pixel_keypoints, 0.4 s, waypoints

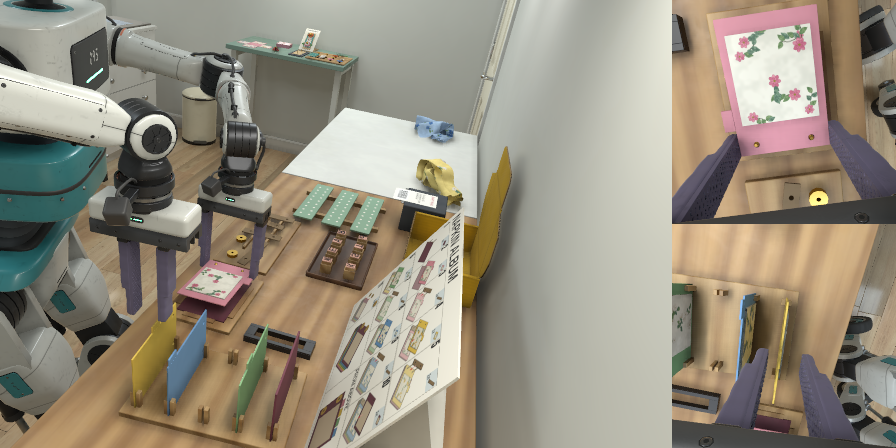R -260 116 714, -14 87 47, -97 -21 9, 34. L -211 82 1007, -17 89 42, -96 -24 14, 92. Base. Camera 620, 14 -87 -47

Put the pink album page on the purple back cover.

R312511500 L401487503369555503418578506 B500500500
